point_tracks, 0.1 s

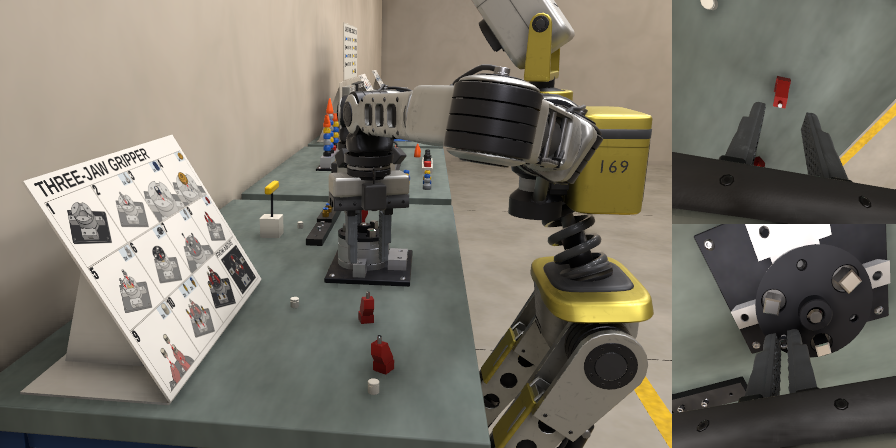R 38 -8 1226, 0 96 26, -22 26 -94, 9. L 48 44 943, 1 97 26, 99 -5 16, 36. Base. Camera 1257, 0 -97 -26
0: (354.7, 157.8, 1.194)
1: (355.7, 217.0, 1.240)
2: (352.8, 220.7, 1.213)
10: (367.7, 173.6, 0.912)
11: (385.2, 251.3, 0.948)
12: (348.8, 253.5, 0.939)
base: (0.000, 0.000, 0.000)

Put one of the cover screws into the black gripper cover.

0: (355.2, 158.9, 1.195)
1: (358.0, 218.9, 1.233)
2: (351.6, 221.0, 1.218)
10: (367.6, 173.6, 0.912)
11: (385.1, 251.2, 0.948)
12: (348.7, 253.4, 0.938)
